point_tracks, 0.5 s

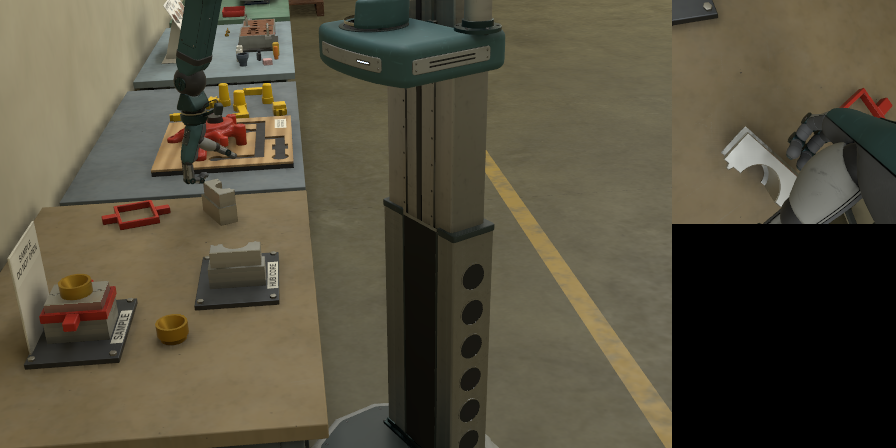R -295 -127 2047, 56 58 59, -67 74 -10, 68, tips 15 -12 123, 23 70 97, 5 73 102. Base. Camera 831, -4 -91 -41
0: (182.7, 140.2, 1.976)
1: (227.3, 158.4, 2.051)
2: (202.8, 184.7, 2.042)
3: (0.015, -0.012, 0.123)
4: (0.023, 0.070, 0.097)
5: (0.005, 0.073, 0.102)
base: (0.000, 0.000, 0.000)

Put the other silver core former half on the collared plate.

0: (184.0, 150.4, 1.986)
1: (228.3, 168.1, 2.062)
2: (203.9, 194.4, 2.053)
4: (0.023, 0.071, 0.097)
